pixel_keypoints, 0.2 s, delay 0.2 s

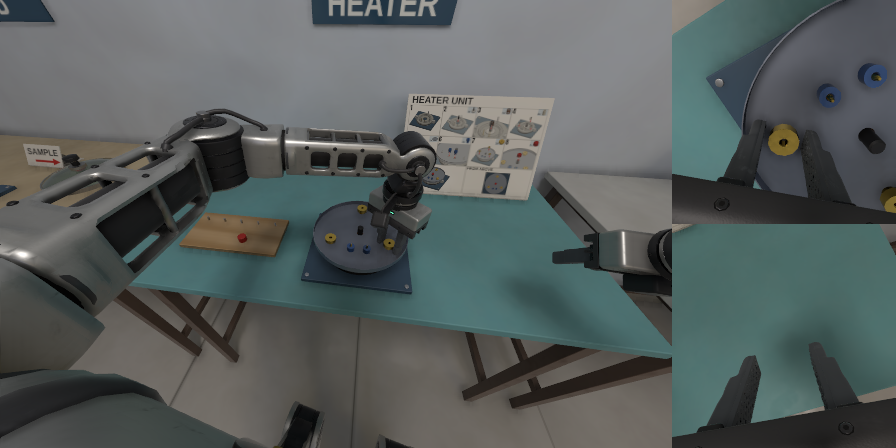R 405 61 371, 13 20 97, 97 16 -16, 45. L 119 42 500, 0 72 70, -66 -52 54, 34. Base. Head 17 44. Camera 1257, 0 -72 -70

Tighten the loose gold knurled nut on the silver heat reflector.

R839547501717548502766559499 L562463499540527471564527529 B500500500
